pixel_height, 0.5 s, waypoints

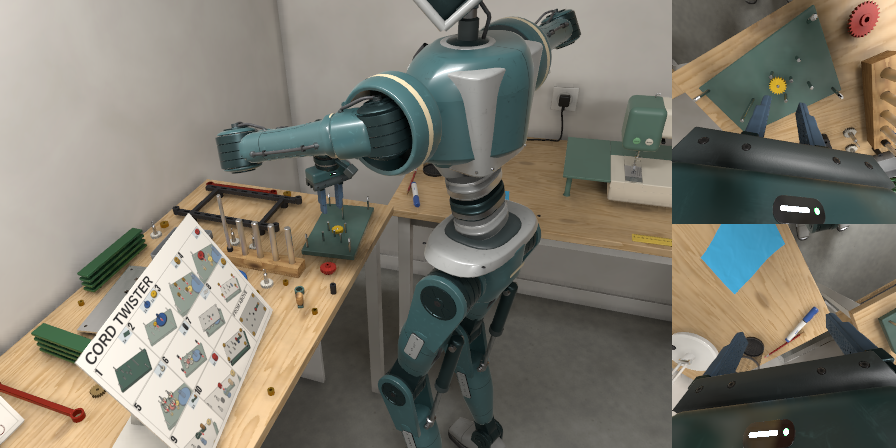R 273 719 1470, 0 100 0, -68 0 -73, 110. L -68 766 1252, 0 100 0, -86 0 -51, 36. Base. Camera 869, -4 55 83, 100 7 0

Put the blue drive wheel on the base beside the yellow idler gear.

R447145150 L277198186500461500500
